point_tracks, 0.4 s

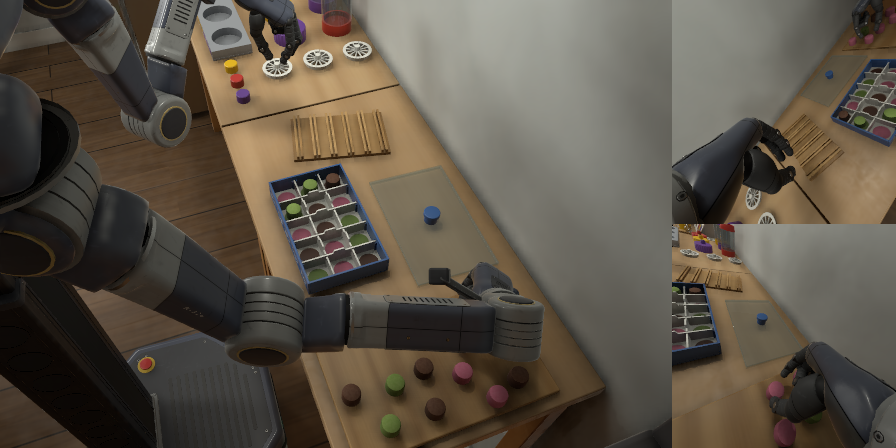R 200 127 908, -27 44 86, 47 -71 52, 19, tips 15 23 125, 15 71 126, 7 43 74, -10 40 66, -22 39 60. L -114 -325 1062, 0 61 79, -100 -4 3, 13, tips 15 -33 124, 24 -61 126, 6 -61 126, -10 -40 66, -22 -39 59. Base. Camera 852, 0 -61 -79
0: (495.4, 274.3, 0.805)
1: (452.8, 310.1, 0.898)
2: (461.4, 291.3, 0.918)
3: (0.015, 0.023, 0.125)
4: (0.015, 0.071, 0.126)
5: (0.007, 0.043, 0.074)
6: (-0.010, 0.040, 0.066)
7: (-0.022, 0.039, 0.060)
10: (269.8, -5.7, 0.967)
11: (266.9, 52.9, 1.062)
12: (284.1, 53.4, 1.061)
13: (0.015, -0.033, 0.124)
14: (0.024, -0.061, 0.126)
15: (0.006, -0.061, 0.126)
16: (-0.010, -0.040, 0.066)
17: (-0.022, -0.039, 0.059)
base: (0.000, 0.000, 0.000)

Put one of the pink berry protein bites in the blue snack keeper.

0: (495.2, 273.1, 0.806)
1: (452.7, 309.0, 0.899)
2: (461.3, 290.2, 0.919)
3: (0.015, 0.022, 0.125)
5: (0.007, 0.044, 0.073)
7: (-0.021, 0.039, 0.060)
10: (269.7, -5.8, 0.967)
11: (266.7, 52.8, 1.062)
12: (284.0, 53.3, 1.061)
14: (0.024, -0.060, 0.126)
15: (0.006, -0.061, 0.125)
